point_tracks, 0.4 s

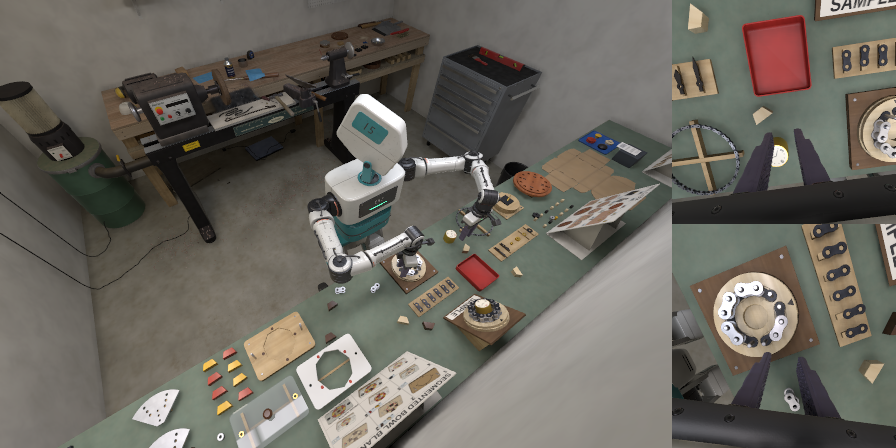R 294 203 1271, 2 61 79, 6 79 -61, 40. L 599 54 1328, 0 61 79, -84 43 -33, 32. Base. Camera 2095, -1 -61 -79
0: (406.0, 254.5, 1.176)
1: (399.9, 262.9, 1.289)
2: (402.6, 274.9, 1.252)
10: (474.0, 218.4, 1.233)
11: (460.3, 237.1, 1.319)
12: (468.0, 232.1, 1.337)
base: (0.000, 0.000, 0.000)

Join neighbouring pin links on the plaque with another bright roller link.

0: (395.8, 258.6, 1.167)
1: (388.7, 266.9, 1.279)
2: (394.6, 278.5, 1.244)
10: (474.0, 218.5, 1.233)
11: (460.3, 237.1, 1.320)
12: (468.0, 232.1, 1.337)
